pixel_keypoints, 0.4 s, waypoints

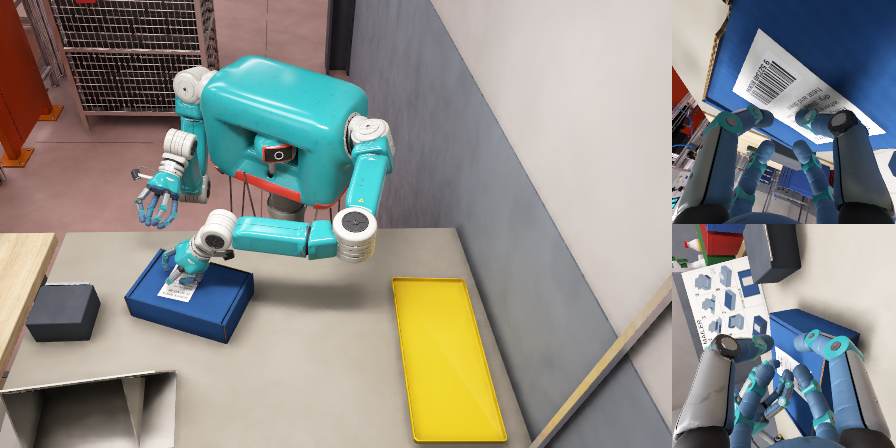R -459 -7 1265, -27 94 -22, 74 35 58, 30, tips 0 -22 123, 22 0 123, 0 22 123, -22 0 123. L -385 119 1218, -63 50 59, 71 67 20, 31, tips 0 23 124, 22 0 123, 0 -22 123, -21 0 123. Base. Camera 1061, 7 -71 -70

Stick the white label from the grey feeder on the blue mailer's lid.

R333429500306488498327501502t500500500i500500500m500500500r500500500 L370522525357568524338545524t500506502i500500501m500500500r500500500 B500500500
